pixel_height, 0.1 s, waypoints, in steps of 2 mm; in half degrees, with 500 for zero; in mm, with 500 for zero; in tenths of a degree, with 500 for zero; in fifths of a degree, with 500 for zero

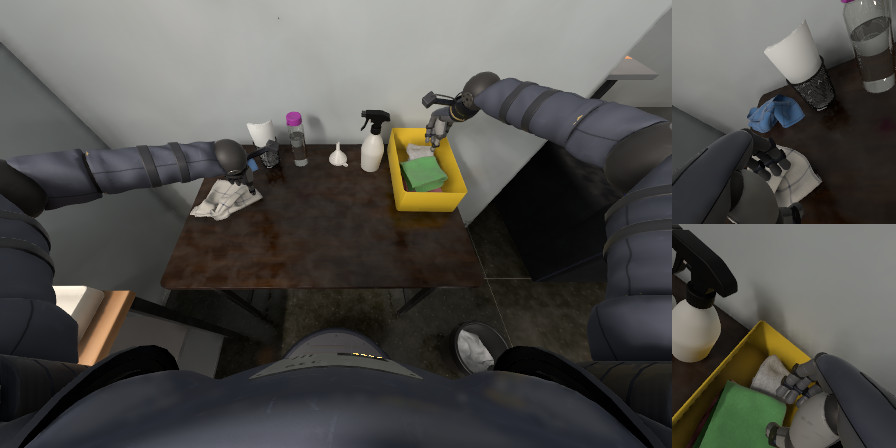R 303 459 599, 0 100 -8, 0 8 100, 30, tips 15 24 124, 21 69 125, 4 69 125, -12 70 122, -28 71 109. L -269 524 478, 1 100 0, 51 -1 -86, 40, tips 15 -19 124, 21 -74 125, 4 -74 125, -13 -75 122, -27 -76 110. Base. Head 0 57. Camera 1301, 0 84 54, 100 0 0

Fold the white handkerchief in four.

R431142421499500500500t500500500i500500500m500500500r500500500l499500500 L249184386500494501501t500500500i500500500m500500500r500500500l500500500 B500500500 E497499
